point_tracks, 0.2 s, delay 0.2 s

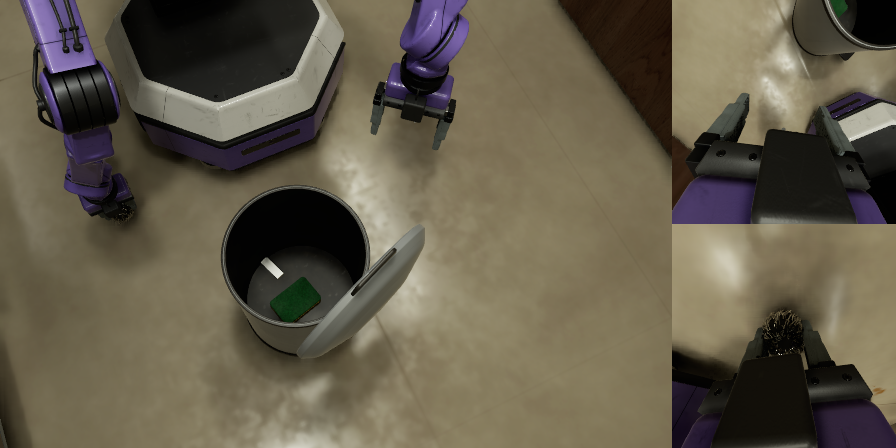R -488 -36 1319, -8 26 96, -89 42 -18, 49. L 117 -153 973, -7 50 86, -97 -25 7, 94. Camera 1278, 3 -35 -94
0: (101.5, 190.2, 1.204)
1: (132.5, 200.5, 1.325)
2: (103.1, 213.1, 1.313)
10: (420.0, 79.2, 0.869)
11: (372.4, 122.3, 0.976)
12: (439.3, 139.0, 0.969)

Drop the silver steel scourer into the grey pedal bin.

0: (106.9, 182.0, 1.113)
1: (138.9, 194.7, 1.234)
2: (108.4, 207.6, 1.222)
10: (420.1, 79.1, 0.869)
11: (372.4, 122.3, 0.976)
12: (439.3, 138.9, 0.969)
